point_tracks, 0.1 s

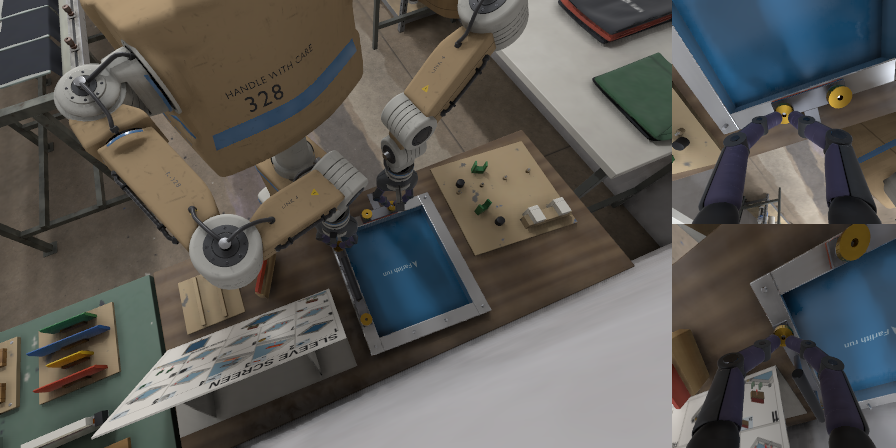R 6 49 810, 5 42 90, 99 10 -11, 5, tips 0 -12 147, 0 9 148. L 146 -56 853, 7 40 91, -100 6 5, 6, tips 0 13 147, 0 -10 148. Base. Camera 836, -7 -41 -91
0: (334.9, 222.0, 0.702)
1: (332.5, 242.2, 0.812)
2: (342.5, 243.4, 0.809)
3: (0.000, -0.012, 0.147)
4: (0.000, 0.009, 0.148)
10: (396.3, 176.9, 0.744)
11: (386.5, 201.8, 0.854)
12: (396.7, 201.2, 0.853)
13: (0.000, 0.013, 0.147)
14: (0.000, -0.010, 0.148)
base: (0.000, 0.000, 0.000)

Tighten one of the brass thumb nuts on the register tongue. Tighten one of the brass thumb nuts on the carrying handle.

0: (333.9, 222.1, 0.701)
1: (331.8, 244.5, 0.809)
2: (342.7, 241.2, 0.811)
3: (0.000, -0.011, 0.146)
4: (0.000, 0.012, 0.148)
10: (395.6, 176.3, 0.744)
11: (386.5, 203.5, 0.852)
12: (395.6, 199.0, 0.855)
13: (0.000, 0.012, 0.147)
14: (0.000, -0.012, 0.148)
